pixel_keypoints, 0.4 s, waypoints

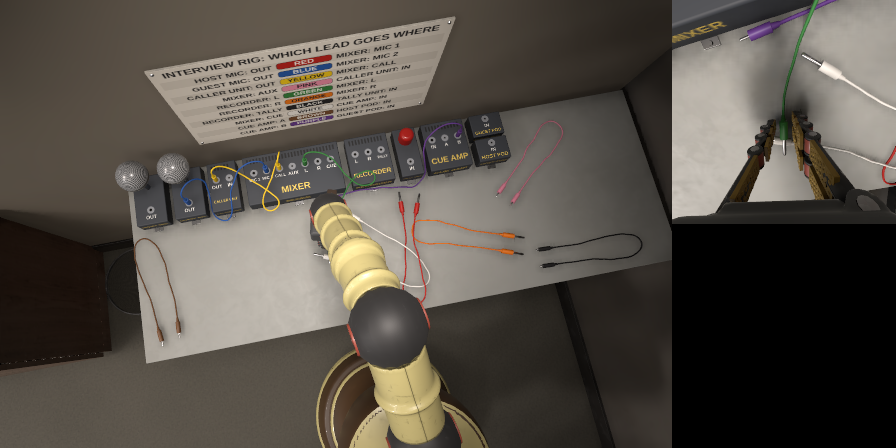R -15 54 1285, 0 29 96, 100 2 -1, 26. Base. Camera 1294, -1 -21 -98

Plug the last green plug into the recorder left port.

R493511505485529505502529505 B500500500
